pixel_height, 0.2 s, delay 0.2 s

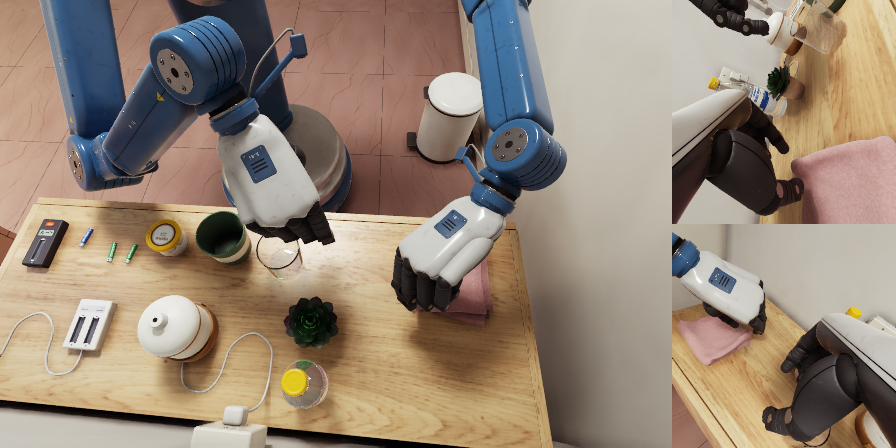R -52 503 264, 24 97 10, 34 1 -94, 38, tips 21 26 176, 22 107 178, 9 62 106, -14 57 94, -30 56 85. L 132 604 150, 4 89 -46, 91 15 38, 26, tips 22 -32 176, 22 -97 178, 9 -62 105, -14 -57 94, -30 -56 85. Camera 671, -4 90 44, 100 4 0

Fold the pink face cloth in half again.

R317213167500500500501t500500500m500499500r500500499l500500499 L426302087519473495508t499504501i499493500m500499500r500500500l500500500
